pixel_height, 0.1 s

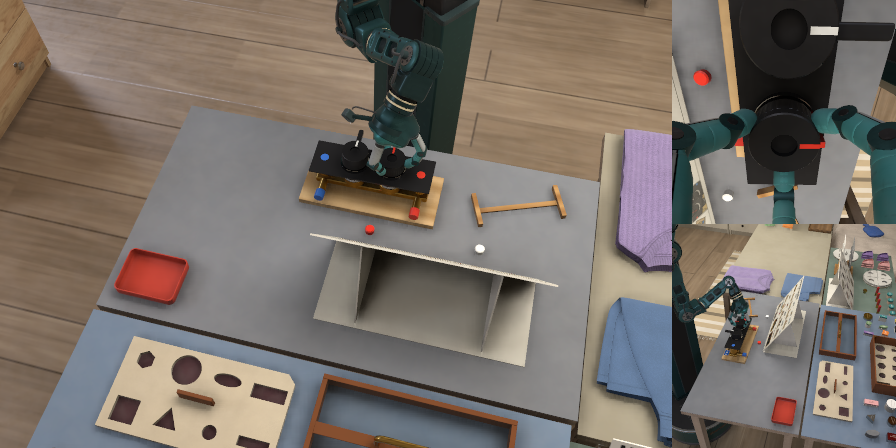R 76 1201 896, 0 100 0, 68 0 73, 49, tips 0 -33 152, 29 17 152, -28 16 151. Base. Camera 1321, -3 85 53, 100 3 0

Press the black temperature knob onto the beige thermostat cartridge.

R391159120500500500485t500519493i477485489m522488490 B500500500
